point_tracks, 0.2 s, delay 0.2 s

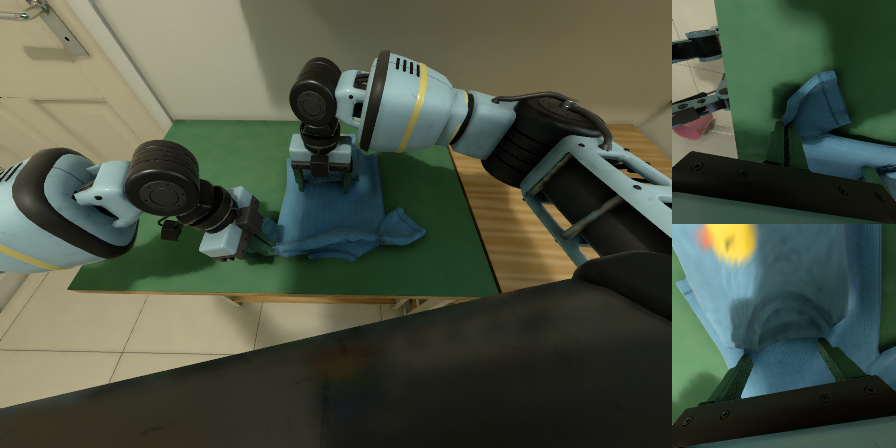R -28 -85 509, 0 52 85, 100 5 -3, 90. L -134 47 439, 35 49 80, 4 -86 51, 3. Base. Camera 430, 0 -52 -85
0: (320.0, 141.6, 0.407)
1: (298.8, 184.3, 0.511)
2: (347.0, 186.6, 0.508)
10: (220.3, 215.0, 0.343)
11: (267.7, 241.4, 0.445)
12: (265.4, 252.2, 0.433)
base: (0.000, 0.000, 0.000)

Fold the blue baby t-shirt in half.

0: (319.9, 141.3, 0.407)
1: (298.9, 184.0, 0.512)
2: (347.0, 186.3, 0.508)
10: (216.7, 224.5, 0.334)
11: (265.8, 249.9, 0.435)
12: (263.5, 260.4, 0.424)
